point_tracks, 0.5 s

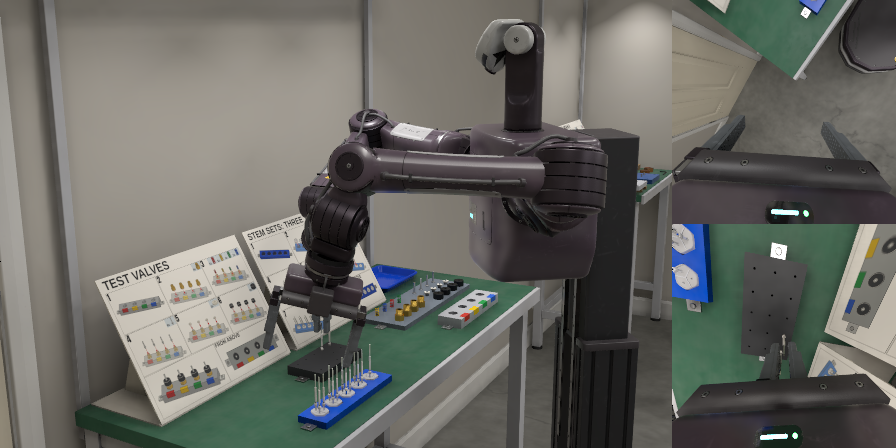R -32 231 1877, 2 97 23, -96 -5 29, 12. L -41 185 1244, -22 92 33, 97 23 3, 110. Base. Camera 1519, -2 -97 -22
0: (319.9, 274.4, 1.850)
1: (327.6, 326.3, 1.873)
2: (314.3, 325.1, 1.882)
10: (324.9, 275.5, 1.204)
11: (349.6, 357.4, 1.246)
12: (264.5, 337.8, 1.242)
base: (0.000, 0.000, 0.000)

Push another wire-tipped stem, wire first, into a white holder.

0: (320.0, 272.6, 1.849)
1: (325.2, 324.4, 1.873)
2: (316.7, 323.6, 1.879)
10: (324.9, 275.5, 1.204)
11: (349.6, 357.5, 1.246)
12: (264.4, 337.9, 1.242)
